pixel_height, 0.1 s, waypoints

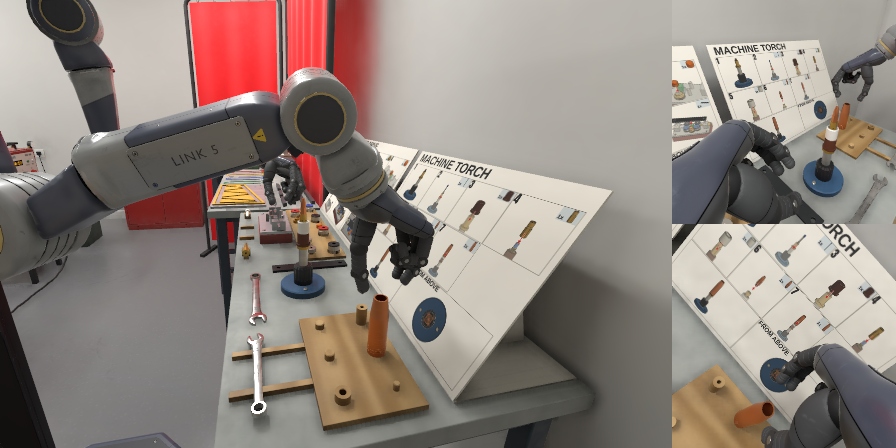R 71 200 381, 0 100 0, 86 0 51, 49, tips 15 15 124, 24 79 125, 7 79 125, -10 41 66, -22 39 59. L -120 177 707, 3 75 -67, -96 20 18, 25, tips 15 -27 124, 23 -67 126, 6 -67 126, -10 -40 66, -21 -40 59. Base. Camera 328, 1 32 95, 100 -4 0

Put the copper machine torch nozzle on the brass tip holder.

R381282121500500500501t500500500i500500500m500500500r500500499l501501498 L280197151500500500501t500501500r500500500l500500500 B501500500
